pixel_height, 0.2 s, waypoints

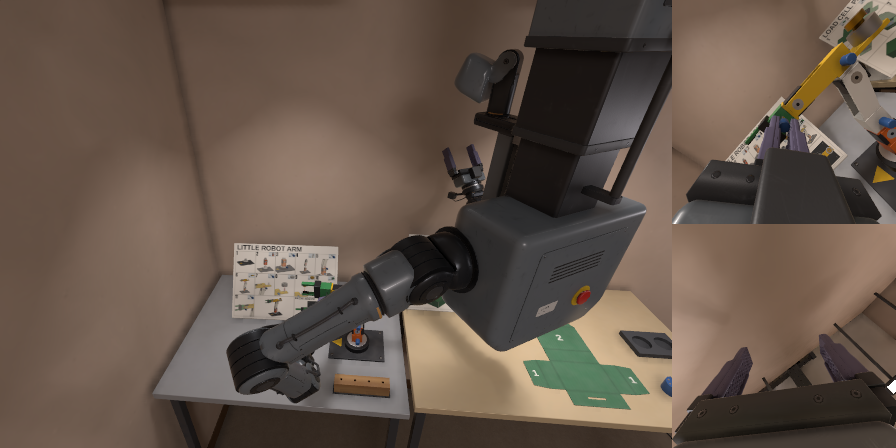R 422 356 1127, -27 -73 63, -92 0 -40, 94. L -33 764 817, 31 -13 94, 52 85 -5, 14. Base. Camera 1017, 0 50 87, 100 -1 0

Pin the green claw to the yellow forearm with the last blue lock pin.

R458150661 L322301254498502501486 B500500500
